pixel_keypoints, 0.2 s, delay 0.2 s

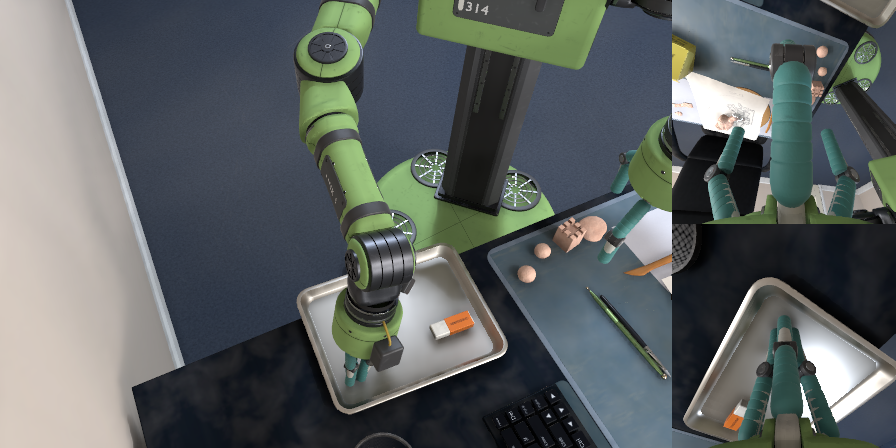R 25 206 852, -11 72 68, -99 -12 -3, 7. L 337 8 694, 3 55 83, -93 -29 23, 102. Camera 841, -3 -55 -83

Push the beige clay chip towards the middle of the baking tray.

R531641503529723503507719504 L842409500
